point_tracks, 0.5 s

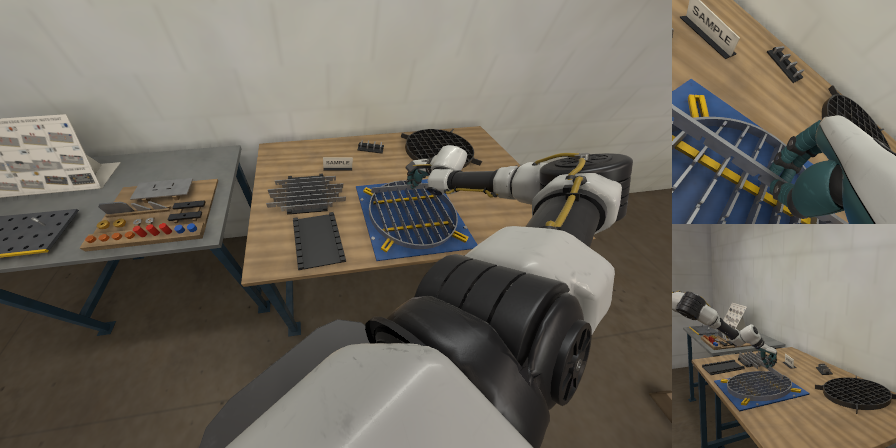R 292 -151 854, -1 57 82, -14 -82 56, 0, tips 15 40 124, 23 55 125, 7 54 125, -10 43 56, -22 42 50. Base. Head -38 52. Camera 699, 0 -61 -79
0: (421.9, 158.0, 0.756)
1: (412.4, 185.3, 0.849)
2: (410.6, 181.5, 0.860)
3: (0.015, 0.040, 0.124)
4: (0.023, 0.055, 0.125)
5: (0.007, 0.054, 0.125)
6: (-0.010, 0.043, 0.056)
7: (-0.022, 0.042, 0.050)
base: (0.000, 0.000, 0.000)
head: (-0.664, 0.908)

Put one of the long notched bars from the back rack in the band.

0: (421.3, 157.7, 0.757)
1: (412.0, 185.0, 0.850)
2: (410.3, 181.3, 0.862)
3: (0.016, 0.052, 0.119)
4: (0.022, 0.049, 0.123)
5: (0.006, 0.048, 0.122)
7: (-0.021, 0.042, 0.051)
base: (0.000, 0.000, 0.001)
